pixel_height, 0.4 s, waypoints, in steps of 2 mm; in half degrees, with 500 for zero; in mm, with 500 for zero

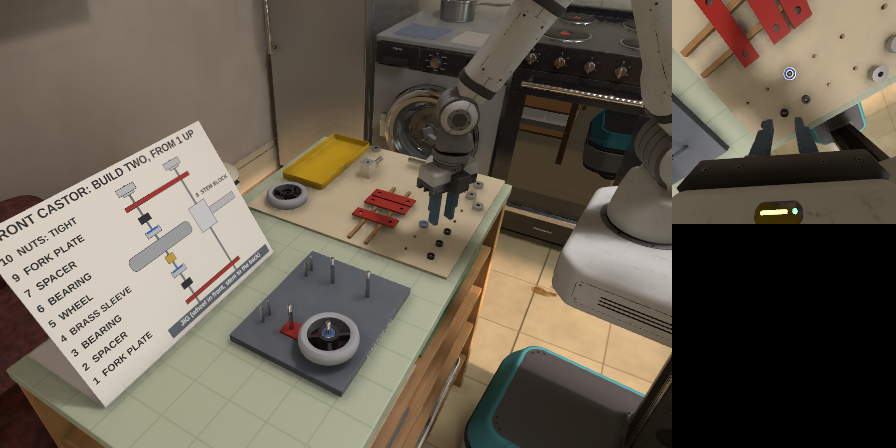R 211 572 811, -1 100 0, 86 1 50, 30. Camera 1453, 0 59 81, 100 1 0

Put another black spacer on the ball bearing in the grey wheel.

R449210433501501499500
